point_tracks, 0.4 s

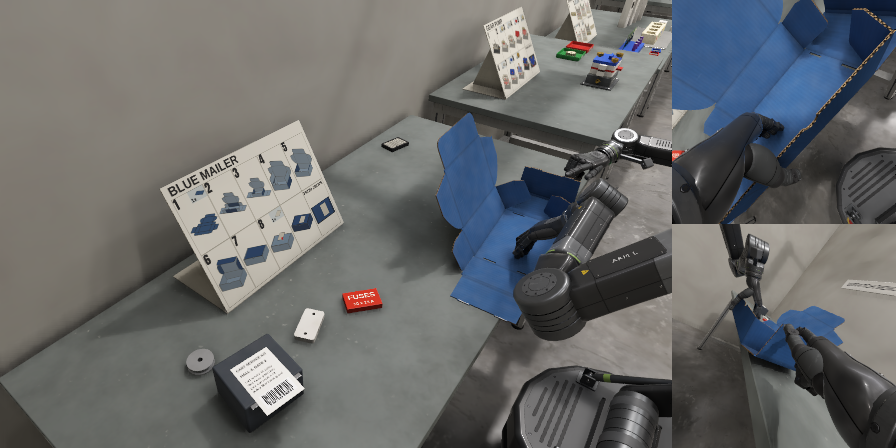R 684 -99 1357, -53 81 24, -69 -25 -68, 0, tips 55 104 74, 26 143 98, 5 40 64, -10 38 59, -24 37 54. L 510 86 1134, 11 87 48, 66 29 -69, 73, tips 17 -17 127, 21 -104 125, 3 -106 124, -13 -107 122, -28 -104 102. Base. Camera 1550, 1 -80 -60
0: (598.3, 153.9, 1.328)
1: (572.0, 190.1, 1.363)
2: (569.5, 188.0, 1.350)
3: (0.055, 0.104, 0.074)
4: (0.026, 0.143, 0.098)
5: (0.005, 0.040, 0.064)
6: (-0.010, 0.038, 0.059)
7: (-0.024, 0.037, 0.054)
10: (550.8, 214.7, 1.077)
11: (564.6, 265.1, 1.101)
12: (527.3, 251.8, 1.166)
13: (0.017, -0.017, 0.127)
14: (0.021, -0.104, 0.125)
15: (0.003, -0.106, 0.124)
16: (-0.013, -0.107, 0.122)
17: (-0.028, -0.104, 0.102)
base: (0.000, 0.000, 0.000)

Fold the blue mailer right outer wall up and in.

0: (587.4, 148.7, 1.322)
1: (565.1, 187.0, 1.350)
2: (563.5, 185.3, 1.334)
3: (0.056, 0.103, 0.074)
4: (0.027, 0.144, 0.096)
10: (548.1, 217.6, 1.083)
11: (564.1, 267.6, 1.103)
12: (527.2, 255.6, 1.169)
13: (0.022, -0.018, 0.127)
14: (0.021, -0.106, 0.124)
15: (0.004, -0.106, 0.125)
16: (-0.012, -0.107, 0.122)
17: (-0.028, -0.104, 0.103)
